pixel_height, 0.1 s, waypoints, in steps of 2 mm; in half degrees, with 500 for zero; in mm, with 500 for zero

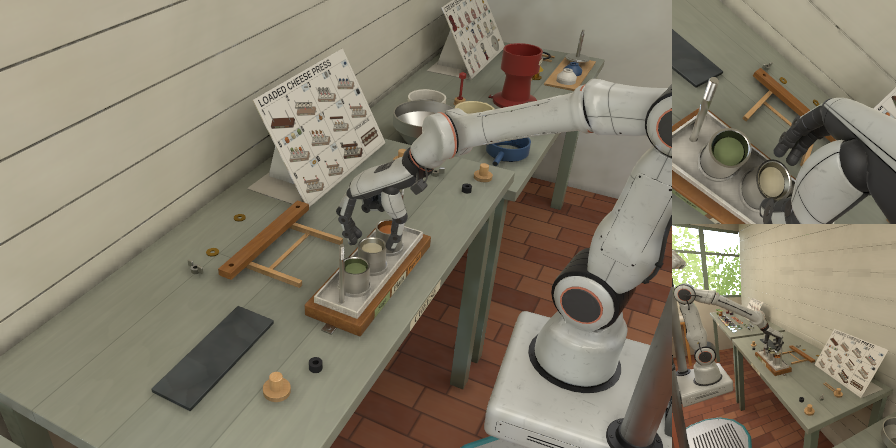R 77 822 1157, 1 100 0, -91 1 41, 59, tips 22 26 177, 35 106 178, 9 106 178, -14 60 83, -31 57 76. Camera 1772, 0 56 83, 100 0 0

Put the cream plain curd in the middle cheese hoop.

R372236475500499501504t500500500i500502500m500504501r500498507l501498506
